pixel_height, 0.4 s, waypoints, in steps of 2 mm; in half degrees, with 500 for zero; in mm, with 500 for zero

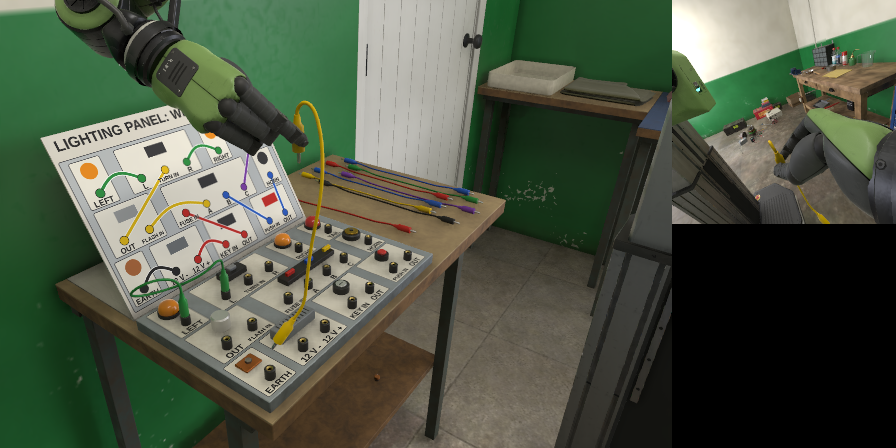R -43 165 506, 75 62 24, 33 -3 -94, 0, tips 15 37 124, 16 59 125, 7 45 63, -11 43 56. Camera 1332, 0 47 88, 100 -1 0

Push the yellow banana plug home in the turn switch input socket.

R303136582499490498499t501516495i503484494m500500500r500500500
